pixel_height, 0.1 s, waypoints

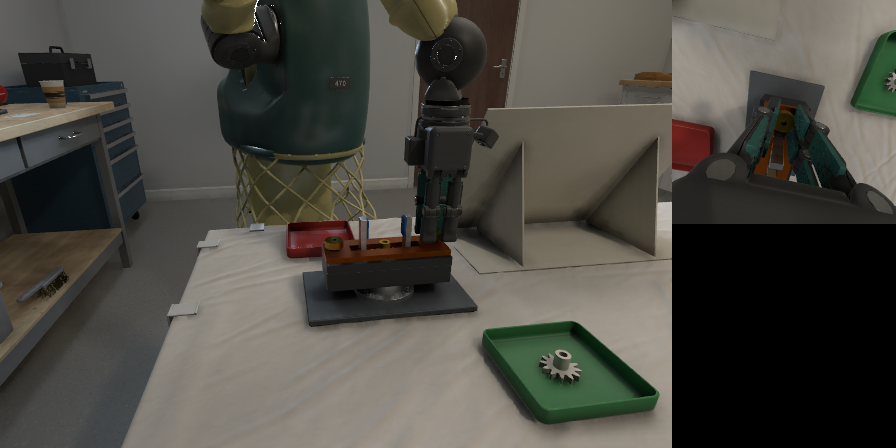R 143 225 549, 0 100 -1, 5 -1 -100, 21. Base. Camera 334, 0 37 93, 100 1 0

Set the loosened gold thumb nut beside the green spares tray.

R435224110500500500491 B501500500
